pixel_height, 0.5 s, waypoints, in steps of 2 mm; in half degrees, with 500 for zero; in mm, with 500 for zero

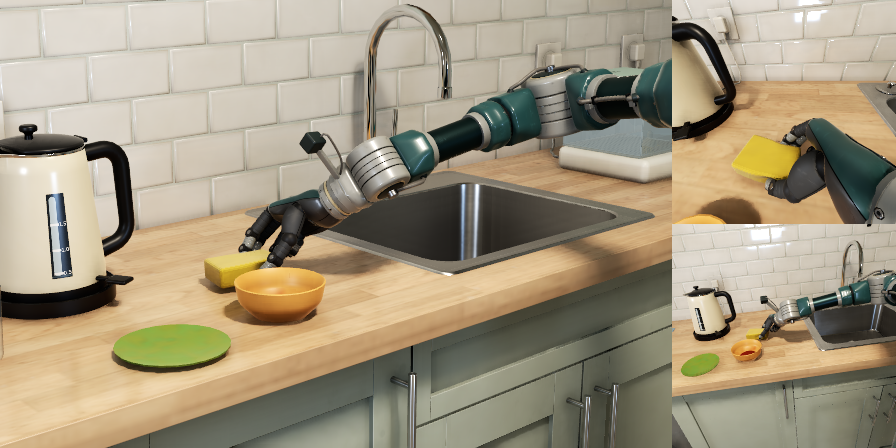R -114 459 1536, -54 77 -34, -53 0 85, 47, tips 18 15 125, 21 76 126, 2 77 124, -10 41 66, -22 39 60. Camera 1397, 0 25 97, 100 0 0

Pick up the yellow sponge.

R256229494515490476485t500506499i500496500m500498500r500500500l500500500
